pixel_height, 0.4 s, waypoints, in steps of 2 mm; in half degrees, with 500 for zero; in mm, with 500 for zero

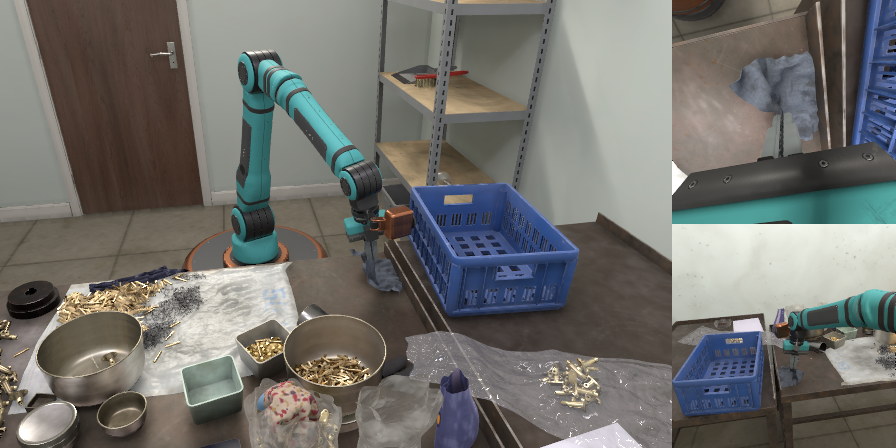R 100 685 1091, 16 99 3, 97 -17 19, 2. Camera 1511, 0 47 88, 100 -1 0

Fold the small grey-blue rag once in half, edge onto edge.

R392257408504500485502
